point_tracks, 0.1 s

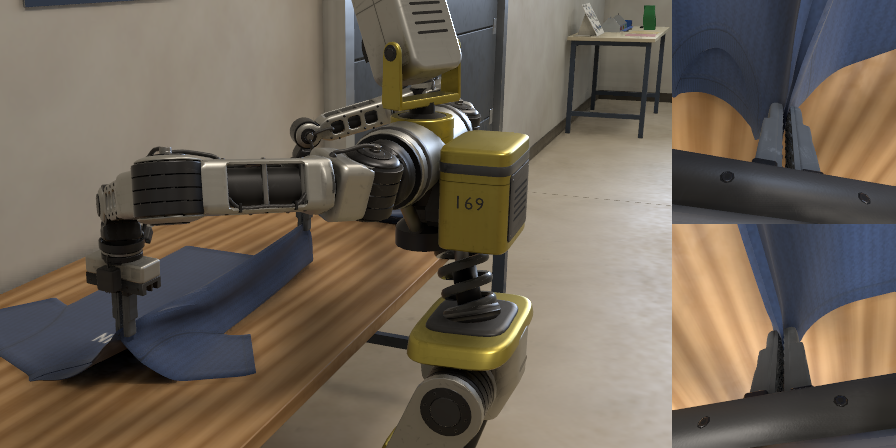R -71 1 1929, -3 95 30, -90 -15 40, 3. L -339 167 1385, -3 95 30, 90 15 -40, 5. Base. Camera 1457, -1 -96 -29
0: (304.1, 171.7, 1.893)
1: (307.9, 224.4, 1.924)
2: (298.7, 222.9, 1.934)
10: (121.4, 256.3, 1.348)
11: (131.1, 327.9, 1.380)
12: (118.6, 324.8, 1.390)
base: (0.000, 0.000, 0.000)

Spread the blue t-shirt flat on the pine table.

0: (301.5, 164.0, 1.890)
1: (304.5, 216.7, 1.923)
2: (296.6, 215.3, 1.931)
10: (117.7, 245.6, 1.346)
11: (126.7, 317.4, 1.378)
12: (115.0, 314.4, 1.387)
